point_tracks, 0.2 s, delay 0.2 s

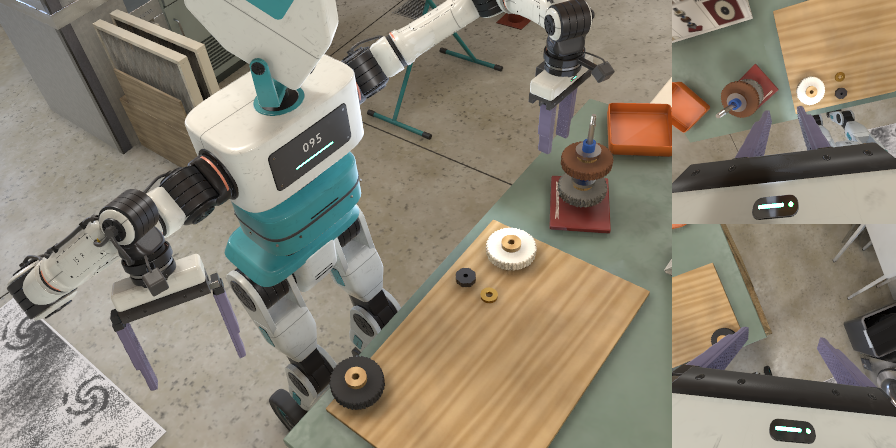R -213 213 991, 25 86 45, -94 33 -11, 128. L 429 -168 1279, 15 68 72, -72 58 -39, 48. Camera 1166, -15 -67 -72
0: (166.0, 299.0, 0.937)
1: (241.2, 345.3, 0.999)
2: (148.1, 379.9, 0.983)
10: (559.1, 87.1, 1.193)
11: (542.7, 146.7, 1.266)
12: (563.0, 128.5, 1.293)

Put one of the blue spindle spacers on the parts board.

0: (166.3, 299.1, 0.937)
1: (241.5, 345.4, 0.999)
2: (148.4, 380.0, 0.983)
10: (586.7, 62.0, 1.207)
11: (567.9, 123.6, 1.278)
12: (590.4, 103.4, 1.309)
